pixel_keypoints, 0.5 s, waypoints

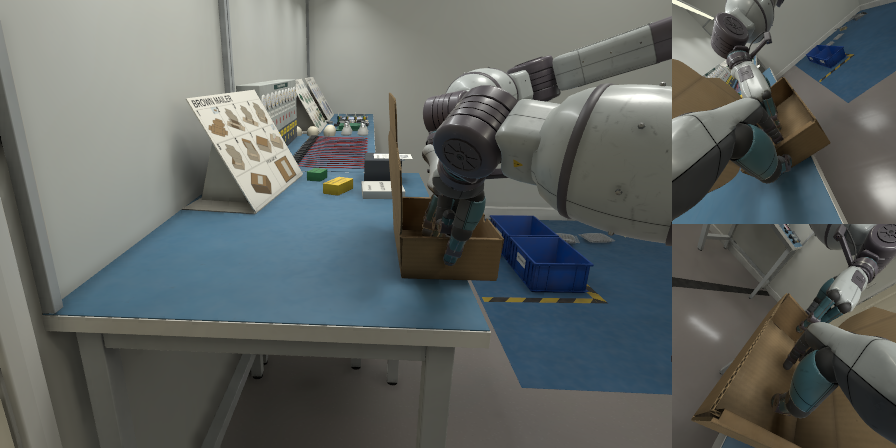R 184 21 890, -25 91 33, -9 32 -94, 31, tips 21 23 153, 22 93 155, 9 54 89. L 183 45 739, -7 90 43, -8 42 -90, 0, tips 22 -48 150, 23 -81 155, 9 -55 81. Base. Camera 332, 0 -95 -32

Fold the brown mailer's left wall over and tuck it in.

R612439506592520498593531514t501503500i500499500m500500500 L623438501t502484494i505526491m500499498 B500500500
